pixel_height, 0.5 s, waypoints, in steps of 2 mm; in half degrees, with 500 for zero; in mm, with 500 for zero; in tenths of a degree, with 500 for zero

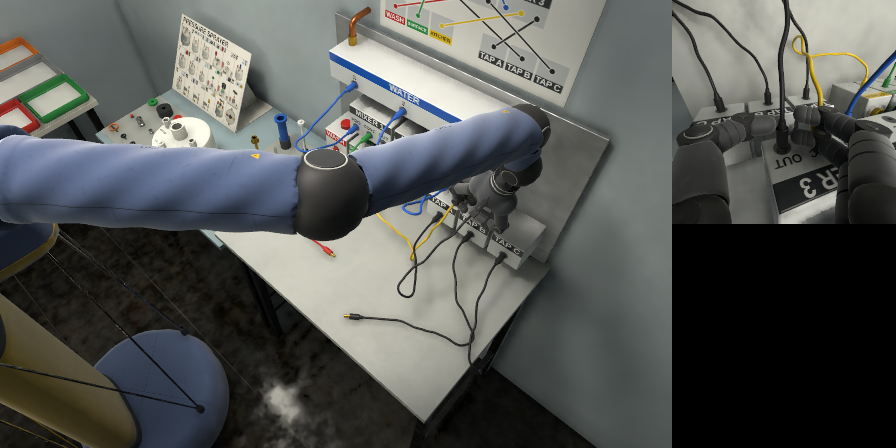R 275 942 725, -14 94 32, -64 -33 70, 18, tips 0 -21 158, 15 20 160, -15 19 160. Base. Camera 1961, -5 80 60, 100 6 0

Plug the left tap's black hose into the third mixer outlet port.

R472211510500500500492t500501500i500492499m500498500 B500500500
